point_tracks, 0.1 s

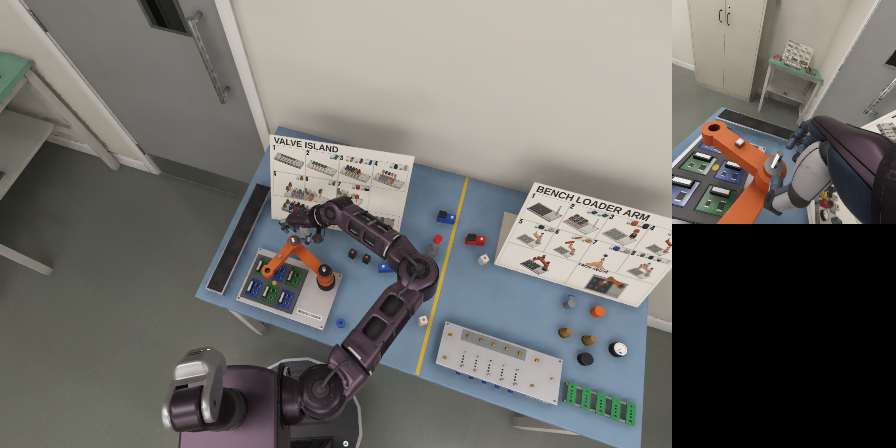R -119 38 1182, -21 64 74, -85 -49 18, 24, tips 13 14 91, 14 64 92, 5 37 62, -8 34 55, -18 33 50. Base. Camera 2076, -3 -41 -91
0: (299.5, 208.2, 1.093)
1: (299.5, 240.3, 1.178)
2: (286.6, 232.6, 1.185)
3: (0.013, 0.014, 0.091)
4: (0.014, 0.064, 0.092)
5: (0.005, 0.037, 0.062)
6: (-0.008, 0.034, 0.055)
7: (-0.018, 0.033, 0.050)
base: (0.000, 0.000, 0.000)

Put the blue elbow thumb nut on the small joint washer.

0: (301.2, 200.1, 1.069)
1: (301.2, 233.5, 1.154)
2: (288.0, 225.7, 1.162)
6: (-0.008, 0.033, 0.055)
